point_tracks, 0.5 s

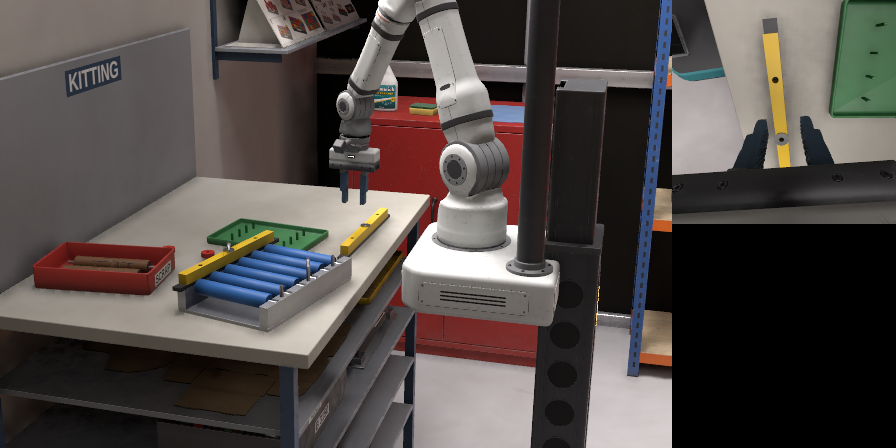R 42 -61 2378, -1 95 30, -94 -11 31, 34. Base. Camera 780, 0 -95 -30
0: (353.8, 147.6, 2.342)
1: (363.8, 198.3, 2.370)
2: (342.3, 196.0, 2.387)
base: (0.000, 0.000, 0.000)

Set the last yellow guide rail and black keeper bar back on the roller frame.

0: (358.0, 168.6, 2.370)
1: (368.3, 218.3, 2.399)
2: (346.9, 216.0, 2.415)
